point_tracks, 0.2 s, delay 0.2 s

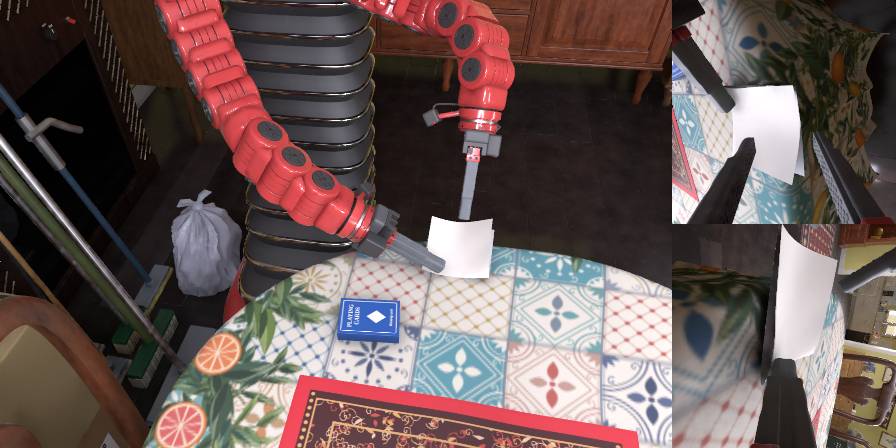R 165 66 922, 87 47 17, 44 -55 -71, 0. L 225 -25 978, -11 98 18, 23 -15 96, 57. Camera 717, -5 -71 -70
0: (372.8, 229.2, 0.901)
1: (431.8, 266.2, 0.929)
2: (438.7, 260.1, 0.915)
10: (474.7, 139.9, 0.957)
11: (464.0, 206.3, 1.015)
12: (463.7, 211.8, 0.941)

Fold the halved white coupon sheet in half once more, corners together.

0: (373.2, 230.2, 0.903)
1: (431.8, 267.5, 0.931)
2: (438.8, 261.4, 0.916)
10: (471.5, 160.5, 0.971)
11: (461.7, 227.9, 1.007)
12: (462.0, 229.9, 0.956)
